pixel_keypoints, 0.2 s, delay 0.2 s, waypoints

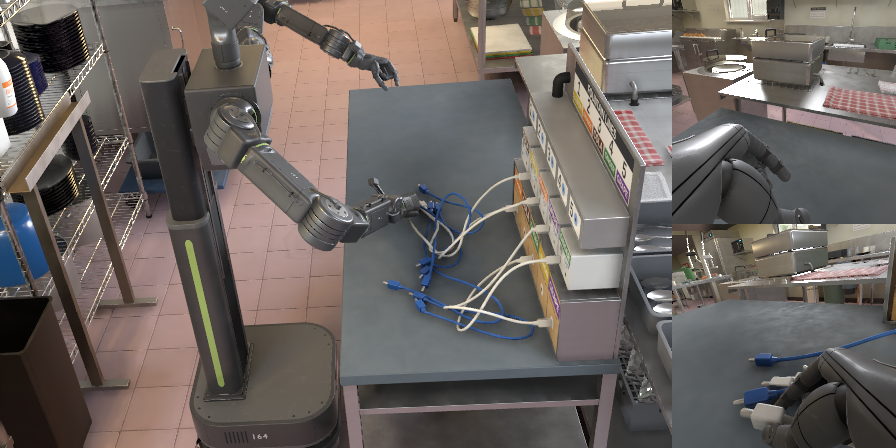R 172 -51 2131, -20 15 97, 93 -29 23, 6, tips 12 25 105, 13 50 106, 6 37 53, -8 35 48, -18 35 43. L 160 -407 2305, 47 88 -2, -77 41 -48, 17, tips 13 -19 104, 13 -60 105, 5 -37 62, -8 -34 56, -18 -33 50. Base. Camera 1178, -9 -83 -55

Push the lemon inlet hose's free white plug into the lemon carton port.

R574448470560459473566458471t502520493i504480492m500500500r499501499l500500500 L534238500549295500558288500t500500500i500501500m500500500r500500500l500500501 B500500500
